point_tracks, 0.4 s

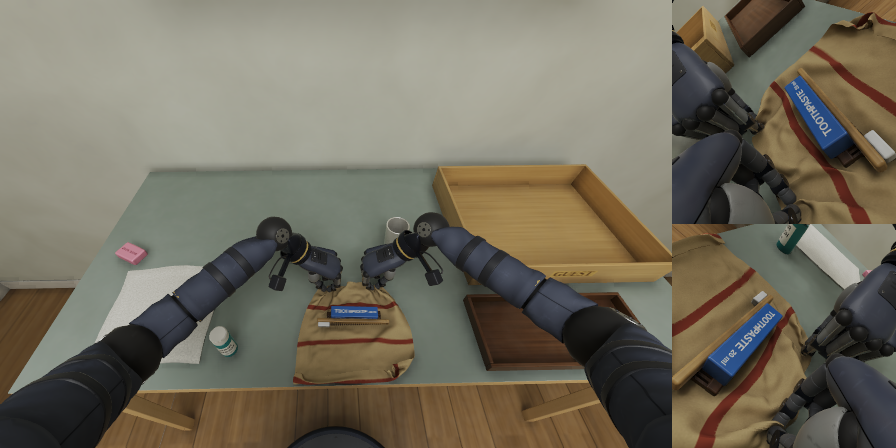R 100 159 739, 0 66 75, -100 6 -5, 0, tips 17 42 122, 18 55 123, 7 44 64, -9 41 57, -21 41 52. L -25 163 736, 0 66 75, -100 -2 2, 0, tips 16 -41 122, 18 -55 124, 7 -44 63, -10 -41 57, -22 -41 52. Base. Head 0 49. Camera 673, 0 -66 -75
0: (379.0, 258.0, 0.649)
1: (377.7, 284.5, 0.739)
2: (370.0, 285.1, 0.738)
3: (0.017, 0.042, 0.122)
4: (0.018, 0.055, 0.123)
5: (0.007, 0.044, 0.064)
6: (-0.009, 0.041, 0.057)
7: (-0.021, 0.041, 0.052)
10: (324.0, 260.3, 0.645)
11: (321.5, 286.7, 0.736)
12: (329.3, 286.9, 0.735)
13: (0.016, -0.041, 0.122)
14: (0.018, -0.055, 0.124)
15: (0.007, -0.044, 0.063)
16: (-0.010, -0.041, 0.057)
17: (-0.022, -0.041, 0.052)
base: (0.000, 0.000, 0.000)
head: (-0.001, 0.850)

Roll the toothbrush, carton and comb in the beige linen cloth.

0: (378.4, 258.0, 0.649)
1: (377.1, 284.5, 0.740)
2: (369.4, 285.1, 0.739)
3: (0.017, 0.057, 0.116)
4: (0.019, 0.039, 0.117)
5: (0.007, 0.045, 0.063)
6: (-0.010, 0.044, 0.056)
10: (324.7, 260.6, 0.647)
11: (322.1, 286.9, 0.737)
12: (329.9, 287.1, 0.736)
13: (0.018, -0.058, 0.116)
14: (0.019, -0.039, 0.117)
15: (0.007, -0.045, 0.063)
16: (-0.010, -0.042, 0.056)
17: (-0.021, -0.041, 0.052)
